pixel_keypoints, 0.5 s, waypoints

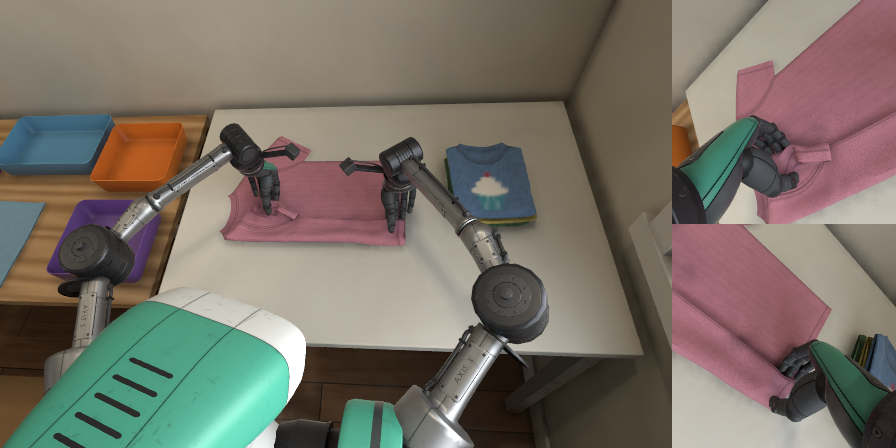R 126 -7 979, 5 87 50, 10 -50 86, 39, tips 15 20 124, 21 74 125, 4 74 125, -12 74 122, -28 76 109. L -157 -50 1033, 5 85 53, -9 53 -84, 39, tips 15 -20 125, 21 -74 125, 4 -74 125, -12 -74 122, -28 -76 109. Base. Camera 1642, -9 -54 -84

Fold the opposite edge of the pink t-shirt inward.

R554417499554499505554478503t500500500i500500500m500500500r500500500l500500500 L427401488431484486439450509t500518500i500482500m500482500r500482500l500482498 B500500500
